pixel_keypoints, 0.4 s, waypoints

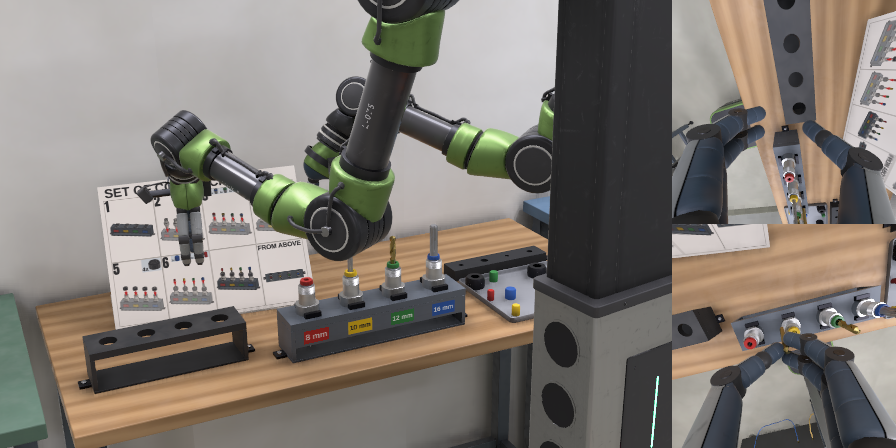R -4 -10 1816, 9 91 40, 96 -18 20, 0, tips 0 -8 145, 12 8 147, -12 4 146. L -256 48 1724, 4 94 34, -14 -33 93, 41, tips 0 29 145, 12 -28 147, -12 -29 147. Base. Camera 1690, -3 -94 -35

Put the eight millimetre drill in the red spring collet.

R461433478462524478472521479t500505498i500494498m500498499 L351443500357528502357547499t500500500i500500500m500499500 B500500500
